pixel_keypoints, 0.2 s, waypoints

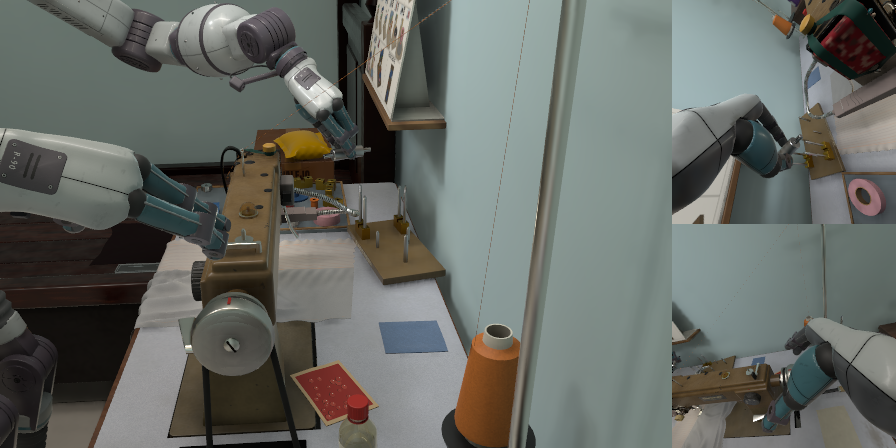R -180 1 590, 15 36 92, 98 7 -19, 119, tips 21 -14 152, 30 130 154, 6 130 155. L 16 -143 1184, 48 71 51, -47 -28 84, 4, tips 21 -41 153, 24 -76 155, 9 -55 79. Base. Camera 547, -2 -91 -41

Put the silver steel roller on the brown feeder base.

R237416500239492500376508500t500500500i500500500m500500500 L493314498523393489527396492t503481494i503519494m500500500 B500500500
